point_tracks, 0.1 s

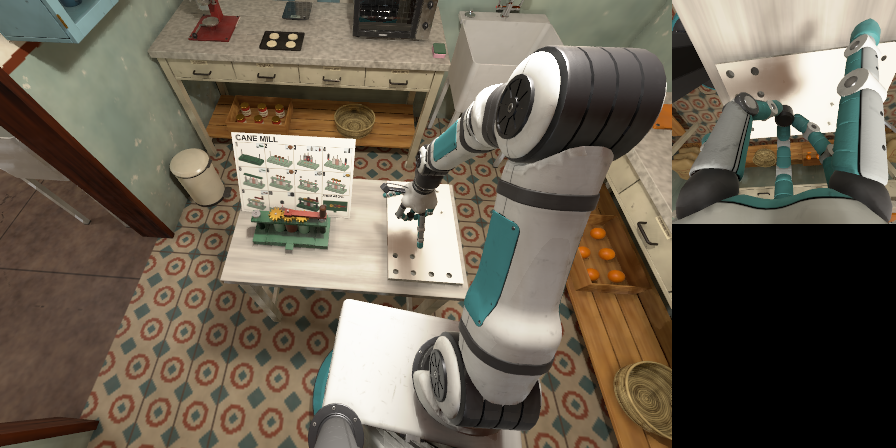R 234 -27 893, 0 49 87, 91 -37 21, 16, tips 0 -17 145, 99 -33 140, 10 14 146, -9 12 146, -100 -32 140. Base. Camera 926, 0 -50 -87
0: (419.5, 191.9, 0.789)
1: (404.7, 216.6, 0.889)
2: (414.7, 212.4, 0.897)
3: (0.000, -0.017, 0.145)
4: (0.099, -0.033, 0.140)
5: (0.010, 0.014, 0.146)
6: (-0.009, 0.012, 0.146)
7: (-0.100, -0.032, 0.140)
base: (0.000, 0.000, 0.000)

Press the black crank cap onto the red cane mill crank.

0: (404.0, 189.4, 0.771)
1: (392.8, 214.4, 0.872)
2: (398.3, 211.2, 0.878)
3: (0.000, 0.002, 0.134)
4: (0.100, -0.033, 0.140)
5: (-0.001, 0.000, 0.136)
6: (0.002, -0.002, 0.136)
7: (-0.101, -0.033, 0.139)
